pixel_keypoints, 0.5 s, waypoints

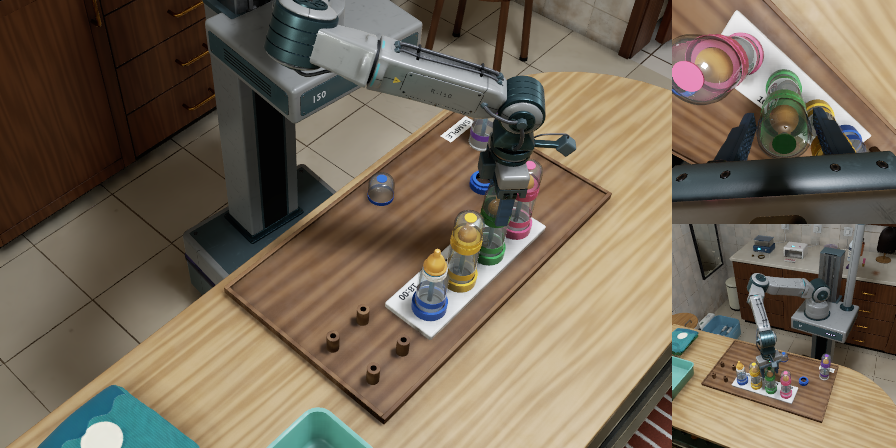R 278 -34 1492, -2 66 75, 5 75 -65, 62. Base. Camera 1260, 1 -65 -76

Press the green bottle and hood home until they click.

R669417519 B500500500
